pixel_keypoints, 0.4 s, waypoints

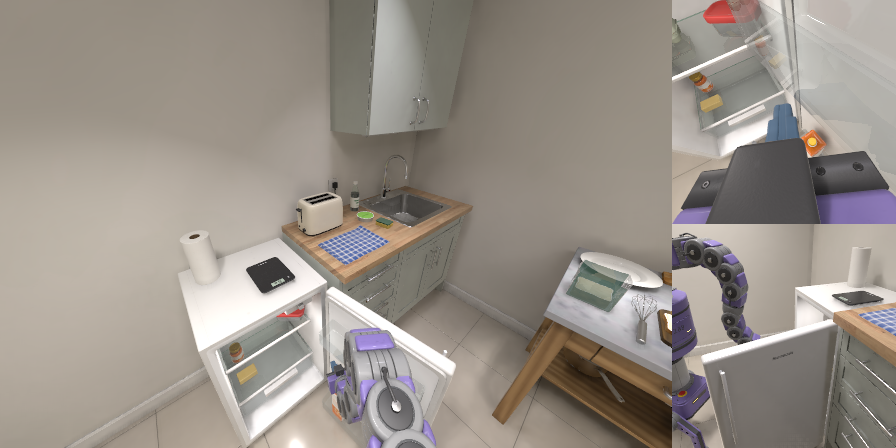R -10 596 942, -28 6 96, 94 -16 29, 0. Base. Camera 1075, 0 -88 -47

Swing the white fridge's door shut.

R505736500494711500499708500 B496491500
